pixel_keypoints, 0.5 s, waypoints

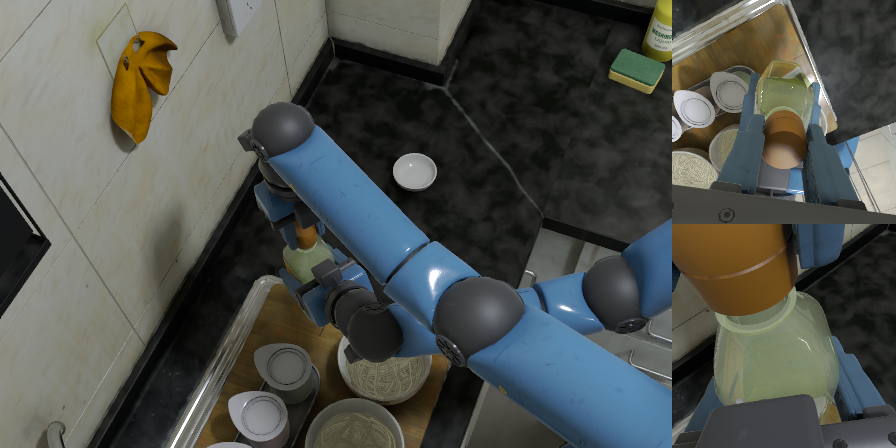R -42 65 1279, -42 -34 84, 84 -49 22, 66. L -46 10 1178, 8 52 85, 86 -47 21, 34. Camera 1358, -7 -52 -85

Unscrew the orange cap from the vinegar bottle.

R506610499452580499493542498 L455420479471490478458499484
